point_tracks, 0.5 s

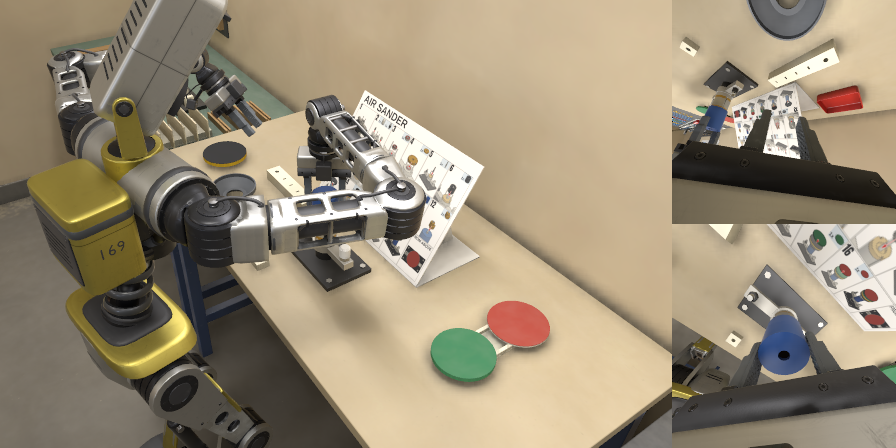R -23 -53 1314, 0 79 61, 100 3 -3, 58. L -205 -240 1492, 62 71 34, 27 -59 76, 36. Base. Camera 934, 0 -79 -62
0: (323.8, 150.8, 1.241)
1: (306.3, 198.0, 1.316)
2: (342.2, 199.1, 1.313)
10: (218.6, 87.3, 1.452)
11: (255.9, 120.4, 1.514)
12: (247.5, 131.0, 1.471)
base: (0.000, 0.000, 0.000)

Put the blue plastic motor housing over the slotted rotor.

0: (323.8, 155.0, 1.246)
1: (308.7, 203.7, 1.315)
2: (339.6, 200.7, 1.325)
10: (218.5, 87.3, 1.452)
11: (255.9, 120.4, 1.514)
12: (247.5, 131.0, 1.471)
